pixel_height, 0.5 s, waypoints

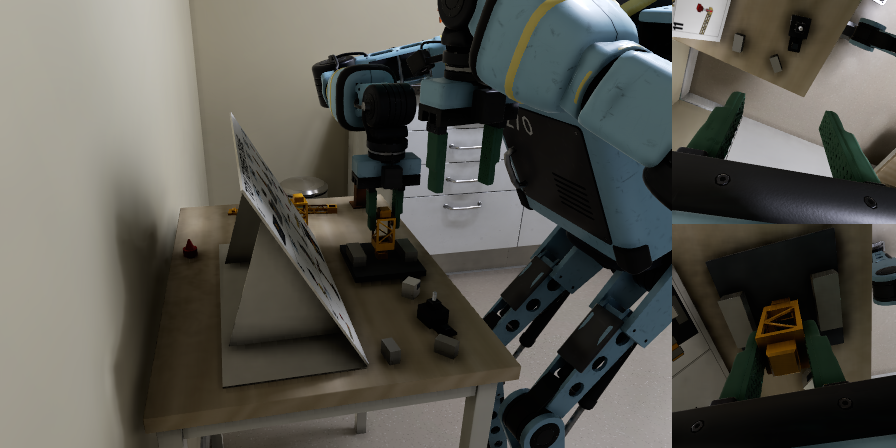R 88 369 853, 0 100 -1, 98 0 20, 33. L 159 206 615, 1 100 -1, 91 0 41, 66. Base. Camera 456, 0 40 92, 100 -1 0

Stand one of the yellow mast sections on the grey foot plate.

R381224078500500500467 L461177249 B500500500
